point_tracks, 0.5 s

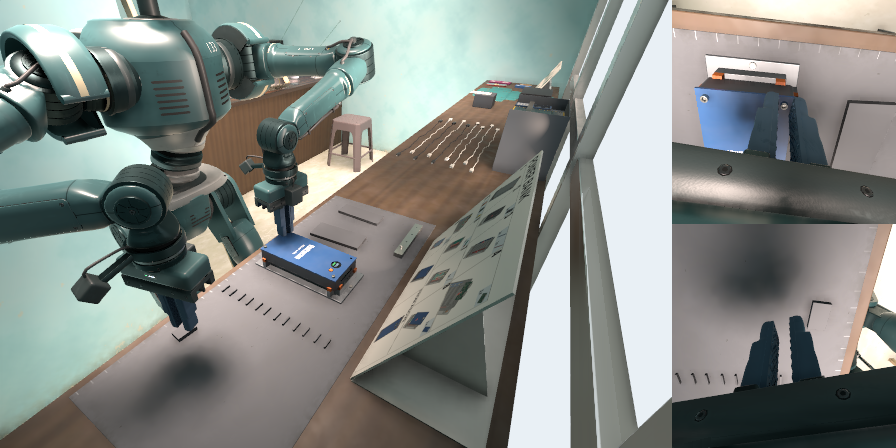R -230 143 486, -1 84 54, -96 -17 24, 12. L -114 9 722, -2 84 54, 62 -42 66, 12. Base. Camera 462, 2 -84 -54
0: (160.6, 255.5, 0.421)
1: (191.8, 320.6, 0.482)
2: (174.0, 315.5, 0.489)
10: (280.3, 178.2, 0.657)
11: (289.4, 224.2, 0.733)
12: (279.2, 230.2, 0.712)
base: (0.000, 0.000, 0.000)

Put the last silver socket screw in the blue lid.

0: (160.6, 255.4, 0.421)
1: (191.8, 320.5, 0.482)
2: (173.9, 315.4, 0.490)
10: (280.6, 173.1, 0.651)
11: (289.7, 220.0, 0.727)
12: (279.6, 226.0, 0.706)
